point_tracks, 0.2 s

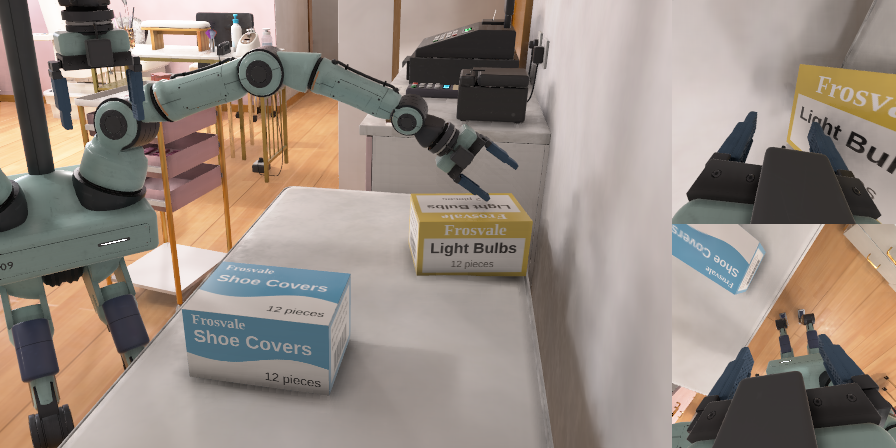R -351 -163 936, 1 92 39, -84 21 -50, 94. L 327 -91 1257, 82 56 16, -57 73 37, 74. Camera 583, -1 -92 -39
0: (89.7, 31.7, 0.890)
1: (140.0, 109.9, 0.964)
2: (62.2, 119.5, 0.908)
10: (449.8, 143.9, 1.238)
11: (481.2, 195.5, 1.274)
12: (512.2, 160.2, 1.240)

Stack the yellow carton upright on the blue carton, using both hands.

0: (89.7, 31.7, 0.890)
1: (140.0, 109.9, 0.964)
2: (62.3, 119.5, 0.908)
10: (449.3, 152.1, 1.245)
11: (480.5, 203.3, 1.281)
12: (511.3, 168.3, 1.246)
